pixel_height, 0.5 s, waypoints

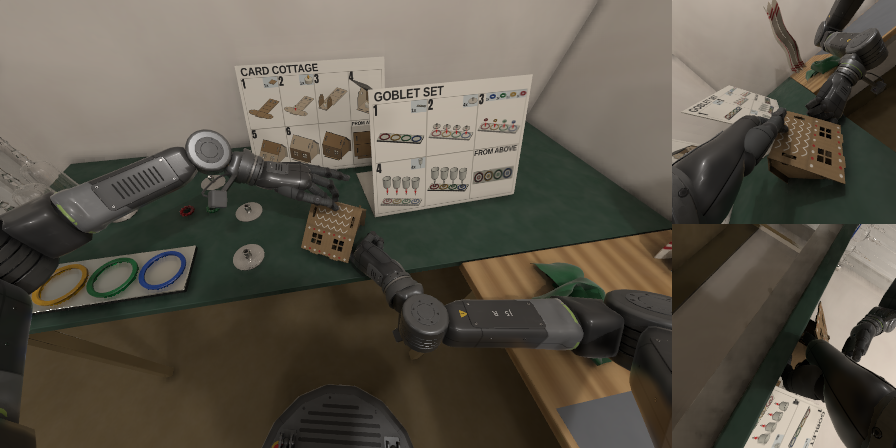R 97 451 329, 31 21 93, -95 4 31, 0, tips 33 78 95, 22 146 93, 5 40 64, -10 38 59, -22 37 55. L -59 381 363, 34 94 4, -93 34 -11, 0, tips 53 -100 82, 31 -102 125, 4 -104 126, -18 -144 98, -40 -122 87. Base. Head 3 40. Camera 472, -1 77 64, 100 1 0

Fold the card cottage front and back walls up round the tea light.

R377240022500508500499t500500499i508492509m500500500r500500500l500500500 L310210087499500502500t500499500i498501500m501508500r500500500l500499498 B500500500
